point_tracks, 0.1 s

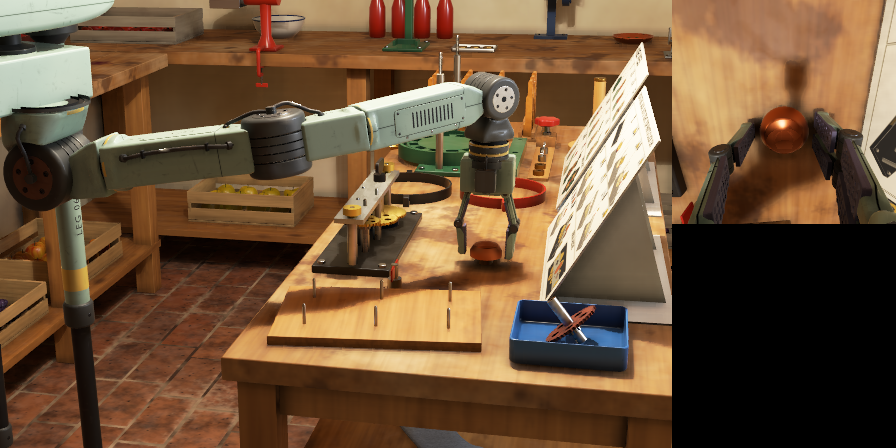R 245 34 1830, 1 96 29, 97 6 -23, 64. Base. Camera 603, -1 -96 -29
0: (487.1, 172.3, 1.795)
1: (459.3, 241.9, 1.840)
2: (511.0, 245.1, 1.821)
base: (0.000, 0.000, 0.000)

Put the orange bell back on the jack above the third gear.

0: (487.0, 171.5, 1.796)
1: (471.5, 241.9, 1.836)
2: (498.6, 243.6, 1.826)
